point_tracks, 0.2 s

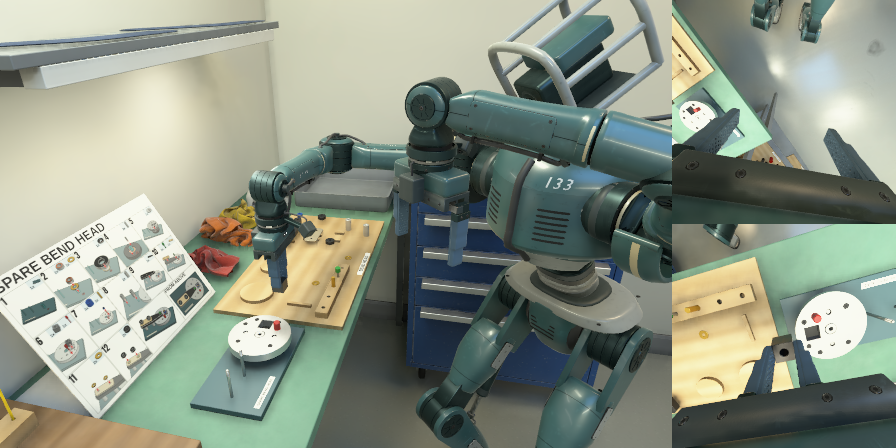R -122 115 998, 5 90 43, -27 42 -86, 26. L 139 26 713, 4 90 43, 52 35 -78, 110. Base. Camera 662, -4 -90 -43
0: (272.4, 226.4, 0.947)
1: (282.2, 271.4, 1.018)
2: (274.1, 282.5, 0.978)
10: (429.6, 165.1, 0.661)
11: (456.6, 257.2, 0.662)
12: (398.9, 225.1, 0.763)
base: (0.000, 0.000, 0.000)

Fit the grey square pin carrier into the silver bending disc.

0: (258.7, 237.4, 0.920)
1: (266.9, 286.3, 0.979)
2: (263.2, 291.5, 0.961)
10: (429.7, 165.1, 0.661)
11: (456.8, 257.3, 0.662)
12: (399.0, 225.1, 0.763)
